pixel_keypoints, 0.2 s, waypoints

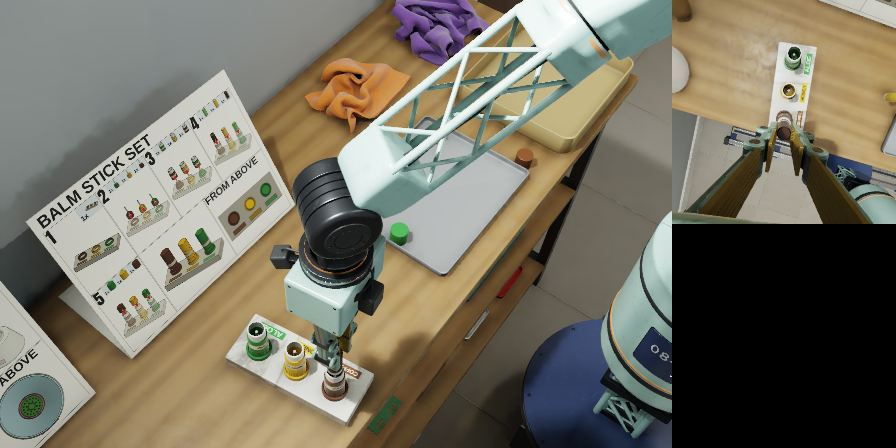R -2 181 1131, -1 59 81, 49 -71 51, 22. Camera 1194, 1 -58 -81

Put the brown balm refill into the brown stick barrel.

R498625504495694509501678499
